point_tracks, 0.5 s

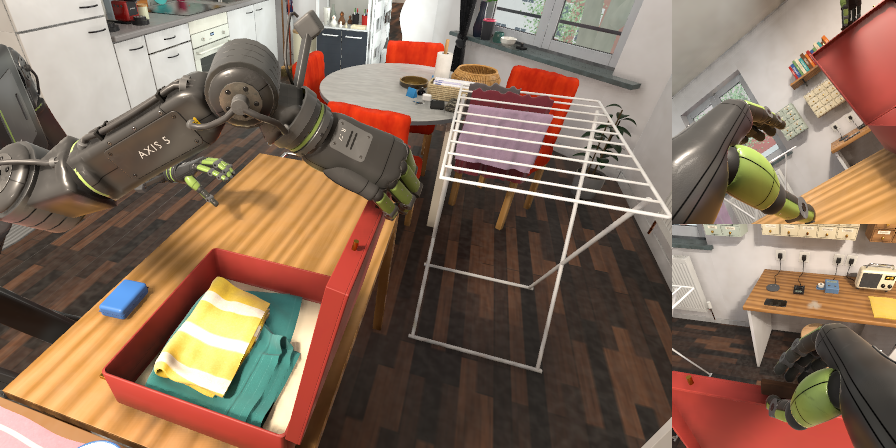R 64 -51 523, 26 36 90, 90 24 -36, 24, tips 15 28 124, 21 66 126, 4 66 125, -12 70 122, -28 68 109. L -313 -91 1083, 79 61 1, -46 59 66, 91, tips 15 6 124, 21 -100 126, 4 -99 126, -12 -100 122, -28 -99 105. Base. Camera 724, 3 -81 -59
0: (366.3, 131.3, 0.416)
1: (368.3, 180.2, 0.531)
2: (400.1, 187.0, 0.515)
3: (0.015, 0.028, 0.124)
4: (0.021, 0.066, 0.126)
5: (0.004, 0.066, 0.125)
6: (-0.012, 0.070, 0.122)
7: (-0.028, 0.068, 0.109)
10: (182.8, 161.7, 1.081)
11: (213.1, 201.8, 1.120)
12: (224.3, 175.2, 1.046)
13: (0.015, 0.006, 0.124)
14: (0.021, -0.100, 0.126)
15: (0.004, -0.099, 0.126)
16: (-0.012, -0.100, 0.122)
17: (-0.028, -0.099, 0.105)
base: (0.000, 0.000, 0.000)

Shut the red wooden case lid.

0: (354.8, 128.4, 0.417)
1: (362.1, 178.5, 0.531)
2: (390.6, 183.9, 0.517)
3: (0.015, 0.029, 0.125)
4: (0.021, 0.065, 0.126)
5: (0.004, 0.065, 0.126)
6: (-0.012, 0.065, 0.122)
7: (-0.028, 0.067, 0.109)
10: (182.8, 161.7, 1.081)
11: (213.1, 201.8, 1.120)
12: (224.2, 175.3, 1.046)
14: (0.021, -0.099, 0.125)
15: (0.004, -0.099, 0.125)
